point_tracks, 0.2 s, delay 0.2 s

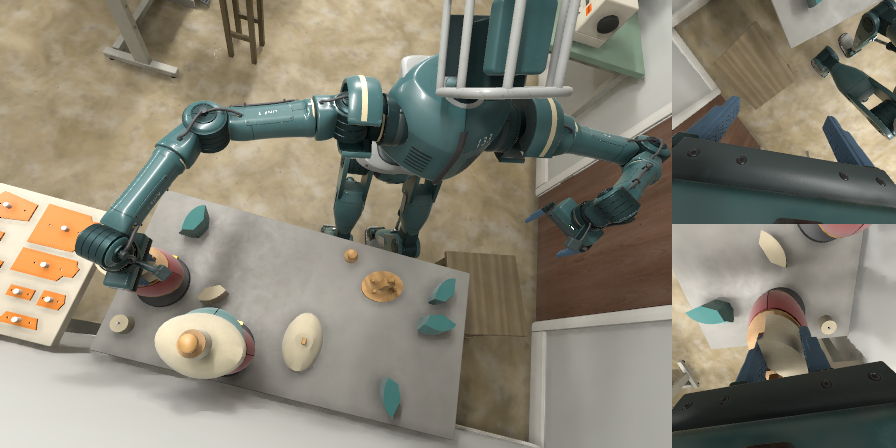R -428 107 796, -15 34 93, -12 93 -35, 39. L 552 31 929, -15 34 93, -61 -77 19, 106. Base. Camera 1835, 15 -34 -93
0: (123.0, 257.3, 0.684)
1: (148.9, 257.7, 0.806)
2: (140.6, 283.3, 0.785)
10: (581.6, 218.6, 0.817)
11: (528.2, 216.4, 0.940)
12: (562.7, 253.6, 0.917)
base: (0.000, 0.000, 0.000)

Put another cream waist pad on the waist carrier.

0: (125.0, 258.7, 0.693)
1: (149.4, 261.5, 0.813)
2: (143.0, 281.6, 0.796)
